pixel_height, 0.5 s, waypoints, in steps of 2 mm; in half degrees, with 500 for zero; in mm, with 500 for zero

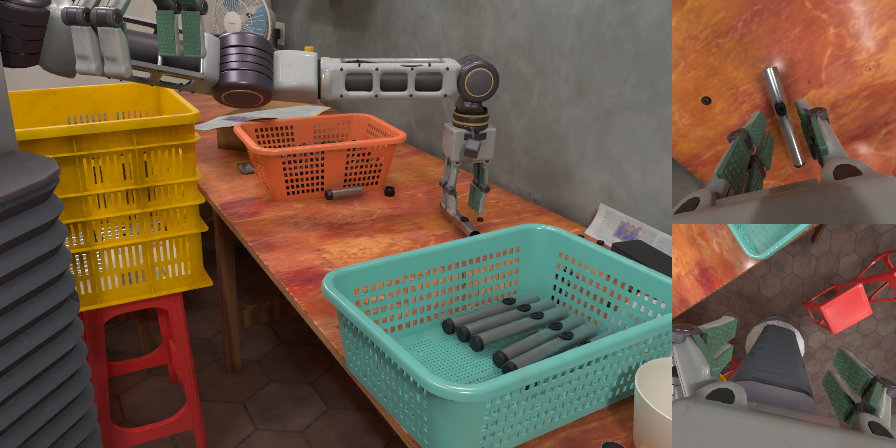R -180 97 631, 0 100 0, -34 0 -94, 112. L 241 427 1145, -1 100 1, -98 -1 -19, 41. Camera 1199, 0 38 92, 100 0 0

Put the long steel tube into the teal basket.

R147065551500500500500 L457211371500500500502
